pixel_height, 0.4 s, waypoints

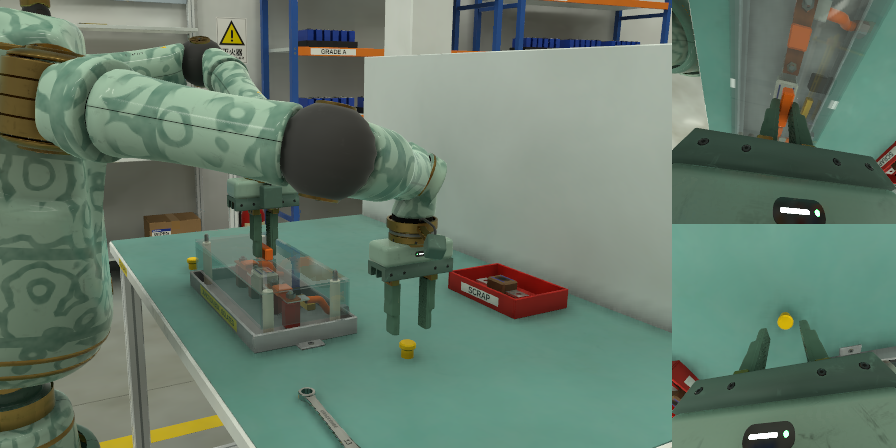R 105 341 867, 0 100 0, -89 0 -45, 42. L -120 287 1061, 0 100 0, 89 0 46, 14. Base. Camera 392, 0 22 97, 100 0 0

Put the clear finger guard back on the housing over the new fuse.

R409321051 L263249103500501500520 B500500500
